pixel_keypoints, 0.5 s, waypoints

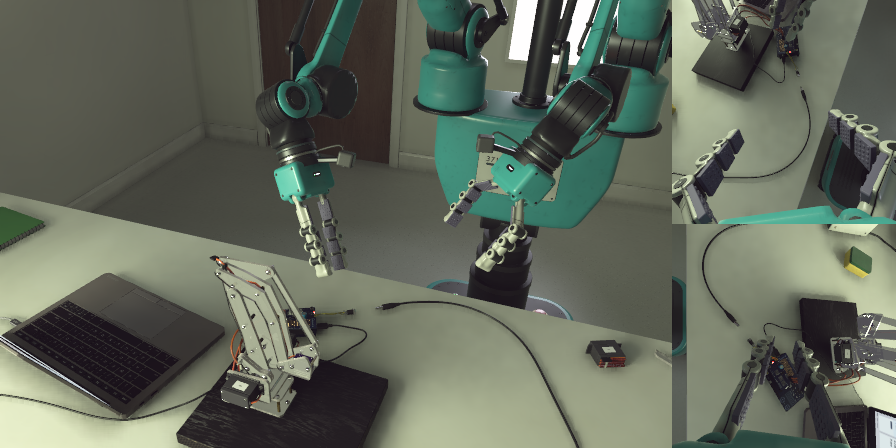R -10 58 883, 29 96 3, -60 21 -77, 30. L 201 32 874, -56 76 32, -20 -50 84, 116. Camera 635, 0 -86 -52

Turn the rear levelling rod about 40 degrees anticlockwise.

R461433499492539459464546473 L722427463649487467690558463
